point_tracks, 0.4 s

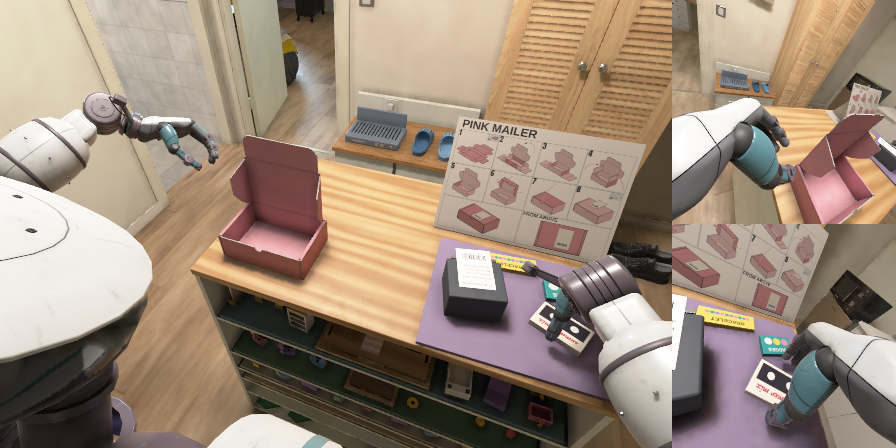R 477 191 809, 4 72 69, 74 -48 46, 91, tips 21 2 153, 29 114 155, 6 113 155. L -347 -171 1023, 67 74 8, -51 53 -68, 34, tips 21 -31 153, 30 -85 155, 6 -85 154. Base. Camera 1649, -3 -73 -68
0: (588.9, 279.5, 0.725)
1: (551.9, 331.7, 0.783)
2: (577.2, 299.9, 0.834)
3: (0.021, 0.002, 0.153)
4: (0.029, 0.114, 0.155)
5: (0.006, 0.113, 0.155)
10: (171.0, 123.1, 1.014)
11: (195.2, 162.3, 1.005)
12: (210.4, 153.8, 1.042)
13: (0.021, -0.031, 0.153)
14: (0.030, -0.085, 0.155)
15: (0.006, -0.085, 0.154)
base: (0.000, 0.000, 0.000)

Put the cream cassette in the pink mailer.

0: (582.9, 288.9, 0.744)
1: (547.2, 339.2, 0.802)
2: (572.2, 307.6, 0.853)
5: (0.005, 0.114, 0.155)
10: (171.1, 123.2, 1.014)
11: (195.3, 162.3, 1.005)
12: (210.4, 153.9, 1.042)
13: (0.021, -0.031, 0.154)
15: (0.006, -0.086, 0.154)
